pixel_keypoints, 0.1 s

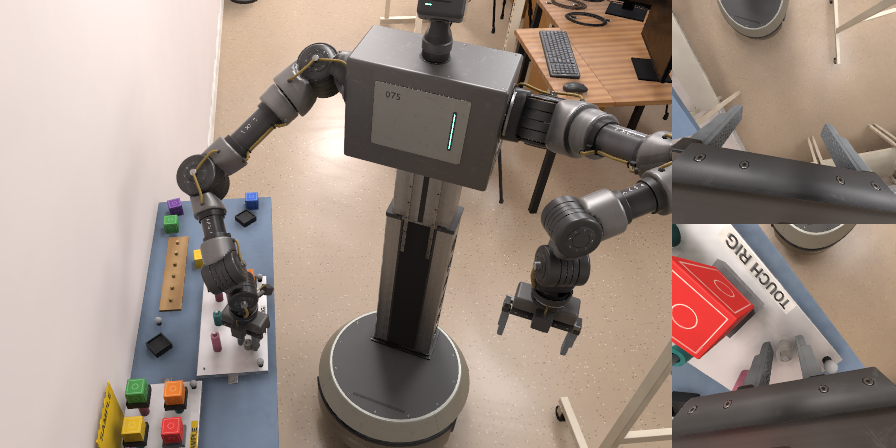R -224 304 1593, -1 71 70, 92 29 -27, 32. L 380 219 1201, -2 72 70, 93 27 -26, 110. Base. Camera 1359, 2 -72 -70

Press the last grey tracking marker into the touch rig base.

R407624490403663491420673491 L710609500 B500500500
